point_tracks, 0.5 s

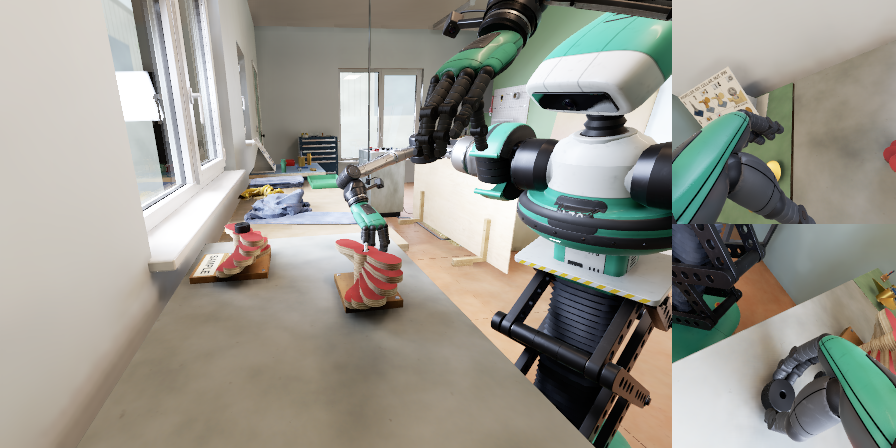R 110 74 926, 3 96 29, 54 23 -81, 32, tips 15 20 125, 24 66 126, 6 68 126, -10 40 66, -22 39 59. L 155 -104 432, 2 96 29, 84 -18 52, 96, tips 15 12 123, 21 -106 124, 4 -106 125, -13 -107 122, -28 -104 102. Base. Camera 362, -2 -96 -29
0: (374.3, 208.0, 0.892)
1: (368.2, 246.7, 0.948)
2: (380.0, 252.2, 0.905)
3: (0.015, 0.020, 0.125)
4: (0.024, 0.066, 0.126)
5: (0.006, 0.068, 0.126)
6: (-0.010, 0.040, 0.066)
7: (-0.022, 0.039, 0.059)
10: (461.8, 41.8, 0.397)
11: (480.3, 141.9, 0.462)
12: (422.7, 146.5, 0.402)
13: (0.015, 0.012, 0.123)
14: (0.021, -0.106, 0.124)
15: (0.004, -0.106, 0.125)
16: (-0.013, -0.107, 0.122)
17: (-0.028, -0.104, 0.102)
base: (0.000, 0.000, 0.000)

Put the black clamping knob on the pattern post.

0: (374.2, 201.0, 0.885)
1: (369.6, 241.2, 0.934)
2: (378.3, 244.7, 0.905)
3: (0.016, 0.035, 0.122)
4: (0.023, 0.061, 0.124)
5: (0.006, 0.062, 0.124)
6: (-0.010, 0.040, 0.061)
7: (-0.020, 0.040, 0.054)
10: (461.8, 41.8, 0.397)
11: (480.3, 141.9, 0.462)
12: (422.6, 146.5, 0.402)
